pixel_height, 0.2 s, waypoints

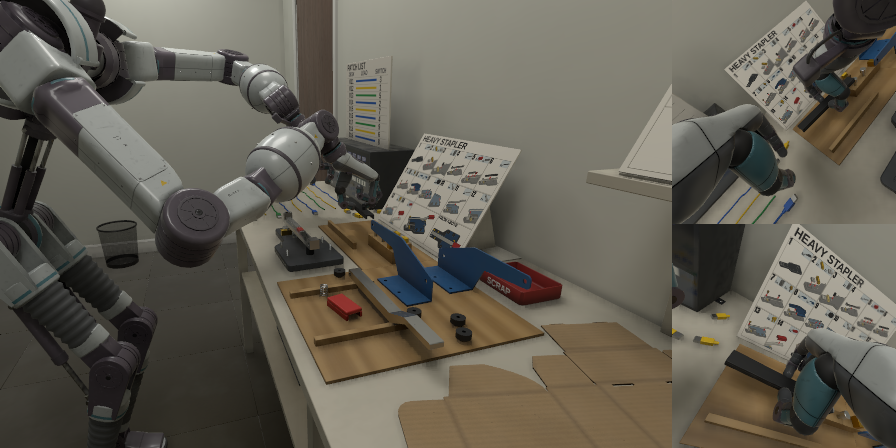R 65 311 1131, 0 100 0, 98 0 17, 8, tips 24 37 133, 27 76 135, 9 55 79. L -48 250 1284, 0 100 0, -100 0 3, 13, tips 22 -35 154, 23 -81 155, 9 -54 93. Camera 385, 0 30 96, 100 0 0

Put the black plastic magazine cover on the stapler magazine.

R348208085500498501492t500504499i501496499m500500500 L319177135500500500501t500500500i500500500m500500500
